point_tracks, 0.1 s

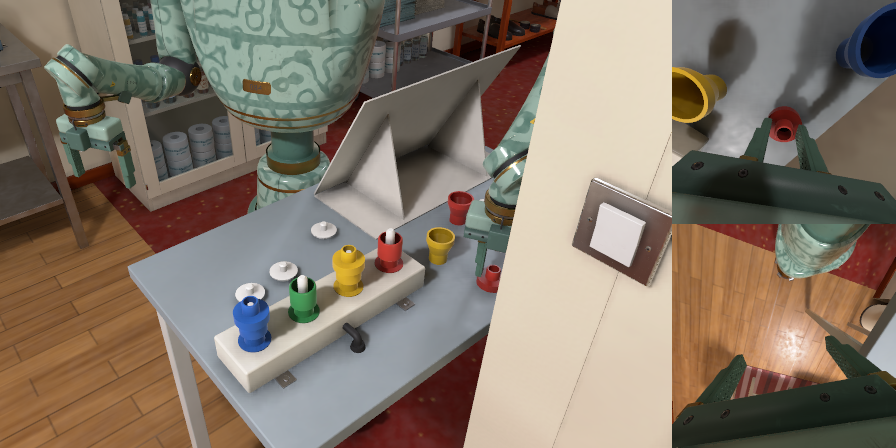R -450 -95 1125, 1 80 60, 94 20 -28, 110. L 265 80 978, 1 80 60, 93 22 -31, 34. Base. Camera 675, -1 -80 -60
0: (86.8, 117.5, 1.053)
1: (75.8, 168.0, 1.143)
2: (131.0, 180.1, 1.106)
10: (504.2, 212.4, 0.906)
11: (509.0, 274.2, 0.969)
12: (476.4, 266.4, 0.986)
base: (0.000, 0.000, 0.000)

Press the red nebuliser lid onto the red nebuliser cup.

0: (86.7, 117.6, 1.053)
1: (75.7, 168.1, 1.143)
2: (130.9, 180.2, 1.106)
10: (503.9, 212.5, 0.906)
11: (500.3, 272.3, 0.974)
12: (484.6, 268.5, 0.982)
